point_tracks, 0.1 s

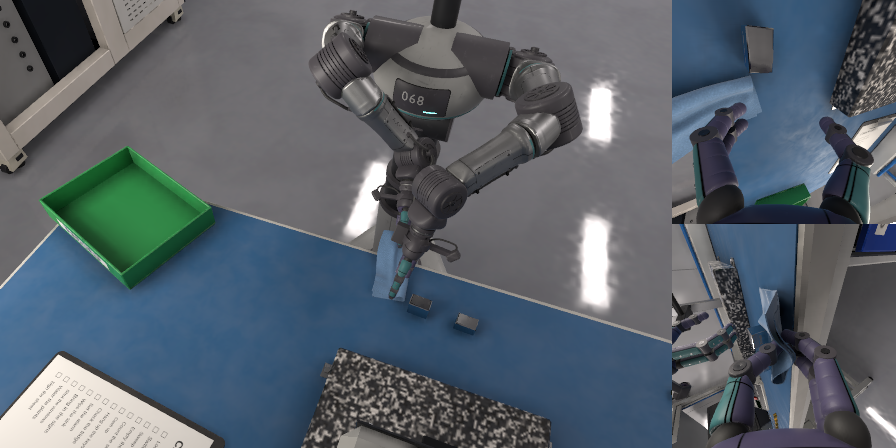R 120 34 918, -18 97 -14, 8 15 98, 0, tips 0 -5 97, 8 3 97, -8 2 99. L 103 94 807, -28 82 50, -35 39 -85, 60, tips 0 36 96, 8 -36 97, -8 -35 97. Camera 1622, 2 -62 -78
0: (410.0, 179.4, 0.935)
1: (399.7, 240.8, 0.908)
2: (399.2, 242.0, 0.928)
3: (0.000, -0.005, 0.097)
4: (0.008, 0.003, 0.097)
5: (-0.008, 0.002, 0.099)
10: (425.0, 219.9, 0.747)
11: (391.6, 293.1, 0.773)
12: (403.5, 268.9, 0.841)
13: (0.000, 0.036, 0.096)
14: (0.008, -0.036, 0.097)
15: (-0.008, -0.035, 0.097)

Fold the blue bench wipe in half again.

0: (410.9, 171.2, 0.927)
1: (400.3, 234.0, 0.912)
2: (400.0, 234.4, 0.932)
3: (0.000, 0.004, 0.093)
4: (0.008, -0.003, 0.094)
5: (-0.008, -0.008, 0.094)
10: (451.5, 209.2, 0.725)
11: (412.2, 282.0, 0.757)
12: (427.1, 258.5, 0.822)
14: (0.008, -0.035, 0.097)
15: (-0.008, -0.036, 0.097)
